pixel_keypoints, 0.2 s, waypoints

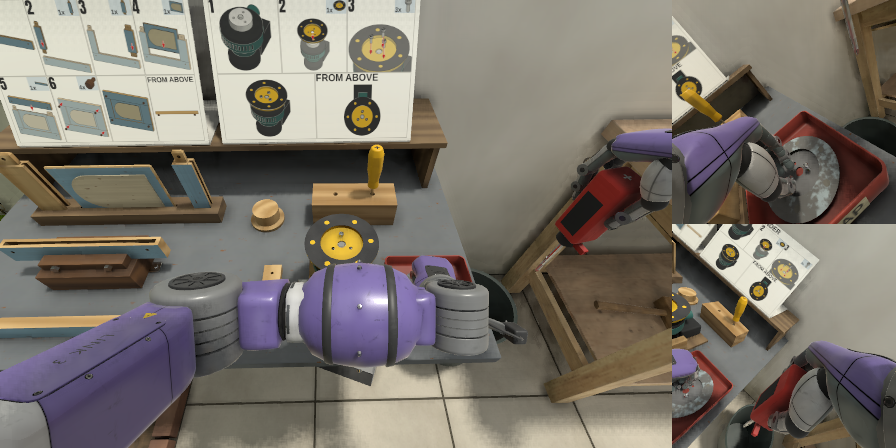R 348 -25 401, 0 64 77, -21 -75 62, 35, tips 15 21 124, 22 71 125, 4 72 125, -12 63 121. L 171 136 564, 1 58 81, -16 80 -57, 11, tips 15 -34 125, 24 -60 126, 6 -60 126, -10 -40 66. Base. Head 0 50. Camera 561, 0 -64 -77

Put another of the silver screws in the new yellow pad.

R839349496772487509749454486t506542483i498474491m500484494r500499500 L608562500590621497590594503t500500500i500499500m500500500r500500500 B500500500
